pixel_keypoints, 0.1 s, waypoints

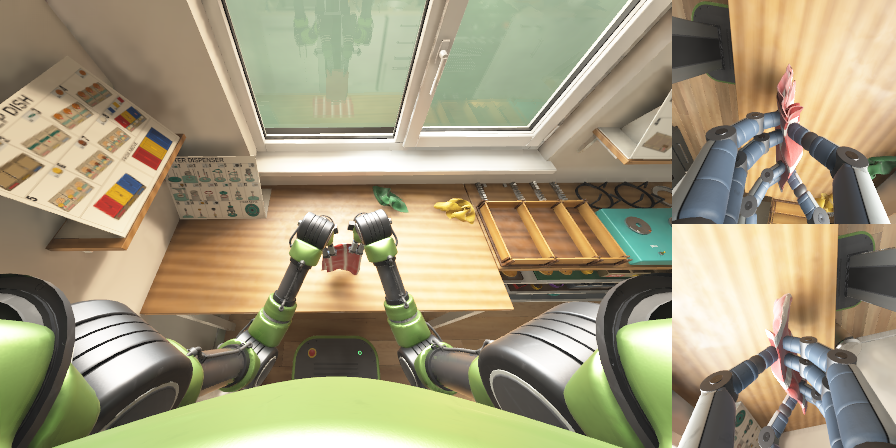R 64 79 776, -15 57 81, -10 80 -59, 3, tips 0 -14 144, 12 6 145, -12 6 147. L -18 87 772, 16 57 80, -5 -81 59, 2, tips 0 12 142, 12 -10 144, -12 -5 147. Base. Head 0 58. Camera 1708, 0 -53 -85

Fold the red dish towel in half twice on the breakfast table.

R526519506518544502517549510t500526486i500482490m500476487 L487524506494548502494552510t500477487i500518491m500524486 B500500500 E501500
